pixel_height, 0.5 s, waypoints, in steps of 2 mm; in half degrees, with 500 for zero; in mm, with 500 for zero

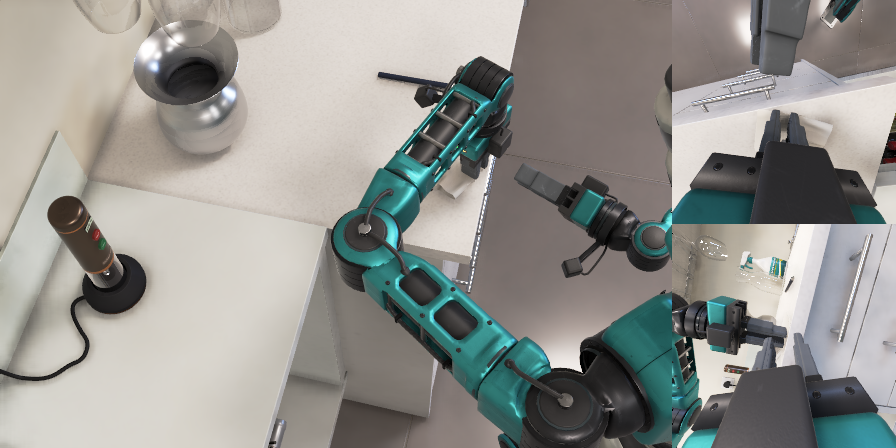R 215 1246 719, -80 2 60, 28 90 33, 28. L 137 1245 744, 0 100 0, -61 0 -79, 14. Camera 2168, -6 89 46, 100 6 0

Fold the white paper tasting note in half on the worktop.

R531172457461501532504 L474164461500500500500
